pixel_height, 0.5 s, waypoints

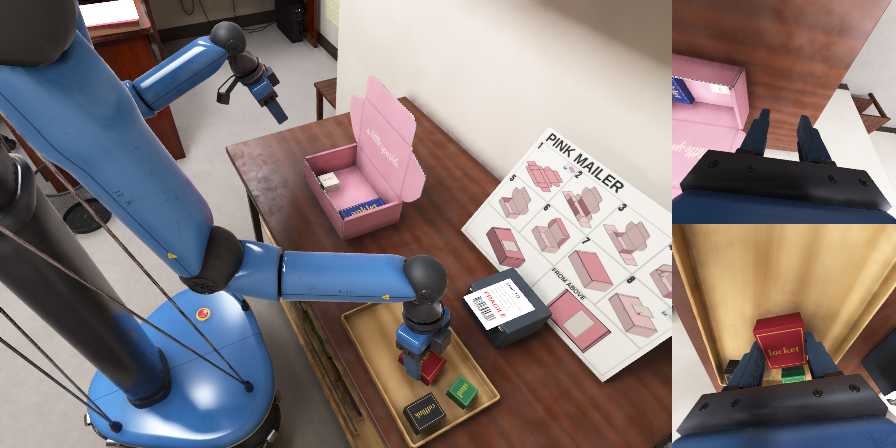R 187 736 301, 17 97 -17, 69 0 73, 55. L -131 606 896, 38 90 18, -43 0 91, 40. Base. Camera 764, 2 76 65, 100 -3 0

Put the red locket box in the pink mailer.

R424329092500491499494 L277112158500500500500 B500500500
